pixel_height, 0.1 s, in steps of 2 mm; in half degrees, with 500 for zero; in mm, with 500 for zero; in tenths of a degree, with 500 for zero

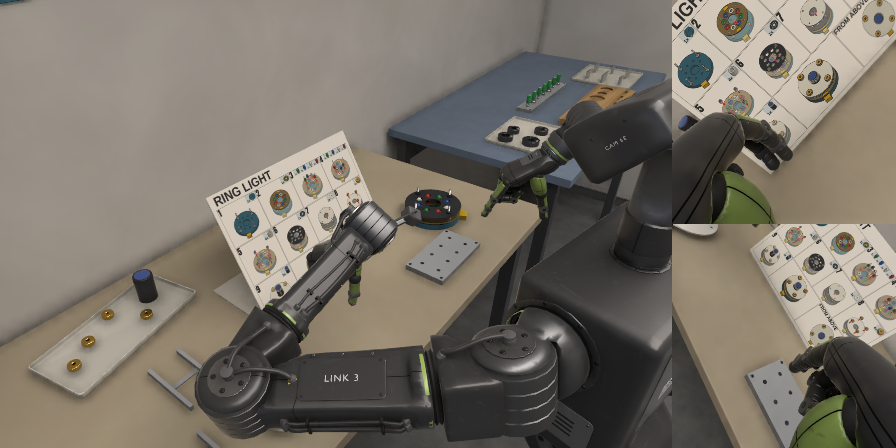R 354 574 892, -1 100 -1, -99 -1 10, 72, tips 15 -12 123, 15 105 124, 7 44 75, -10 40 67, -21 39 59. L -7 623 726, 0 100 0, 57 0 -82, 60, tips 15 -9 124, 24 -84 125, 6 -84 125, -10 -40 66, -21 -39 60. Base. Camera 1614, -1 55 83, 100 2 0

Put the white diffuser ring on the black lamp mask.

R513212520500500500501t501500500i500500501m500500500r500500500l500500500 L332292493501497501501t500500500i500499500m500500500r500500499l500500500 B500500500
